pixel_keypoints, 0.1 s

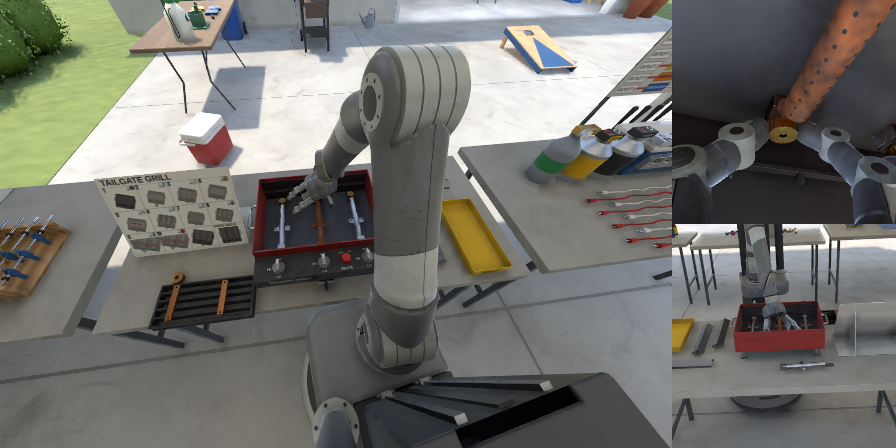R -78 -111 909, -22 23 95, -90 33 -29, 21, tips 0 -24 175, 30 104 172, 0 20 178, -30 104 172. Base. Head -15 55. Camera 774, 0 -57 -82

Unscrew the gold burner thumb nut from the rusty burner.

R486440500483456497477459501t500505499i500491504m500492497r500496502 B500500500 E499500
